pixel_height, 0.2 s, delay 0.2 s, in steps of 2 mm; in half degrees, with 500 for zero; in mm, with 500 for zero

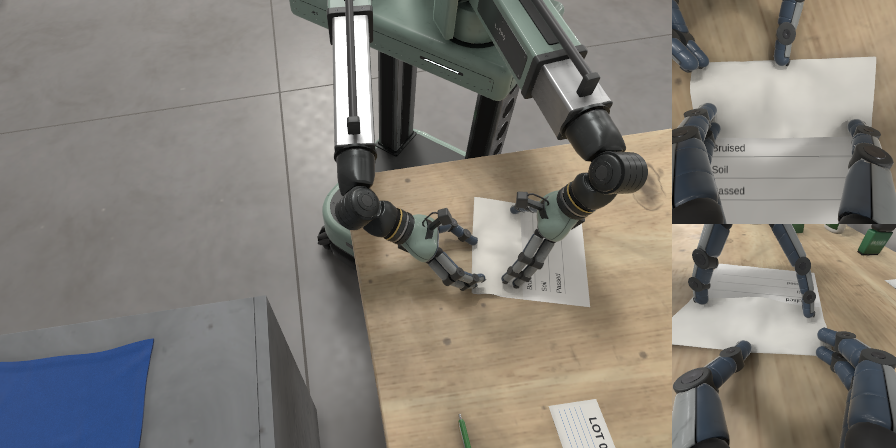R 184 851 468, 83 53 -14, -9 -11 -99, 73, tips 0 -45 145, 12 44 146, -12 44 147. L 268 856 501, -42 91 7, 22 3 98, 126, tips 0 80 143, 12 -79 144, -12 -80 143. Camera 1770, -7 83 55, 100 8 0

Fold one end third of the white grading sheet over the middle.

R467251469499502500527t500479499i500516500m500516499 L513242457500500500500t500505496i500493496m500492495
